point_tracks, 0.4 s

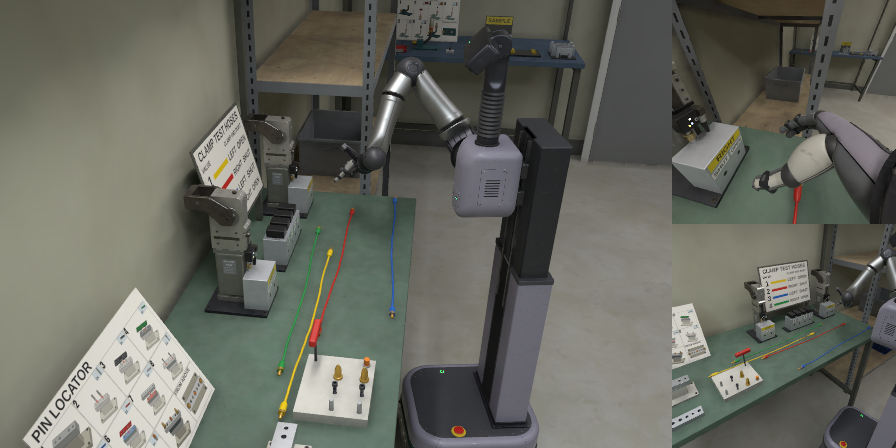R 16 -163 2156, -69 50 52, 31 -45 84, 67, tips 13 -1 105, 20 76 105, 5 80 105, -9 34 56. Base. Camera 1893, 1 -88 -48
0: (366.0, 153.4, 2.094)
1: (335.8, 178.7, 2.120)
2: (343.9, 168.6, 2.193)
3: (0.013, -0.001, 0.105)
4: (0.020, 0.076, 0.105)
5: (0.005, 0.080, 0.105)
6: (-0.009, 0.034, 0.056)
base: (0.000, 0.000, 0.000)

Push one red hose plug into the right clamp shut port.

0: (360.5, 159.4, 2.075)
1: (340.7, 185.6, 2.146)
2: (352.2, 180.7, 2.179)
3: (0.013, 0.018, 0.104)
4: (0.020, 0.060, 0.105)
5: (0.005, 0.062, 0.105)
6: (-0.009, 0.033, 0.056)
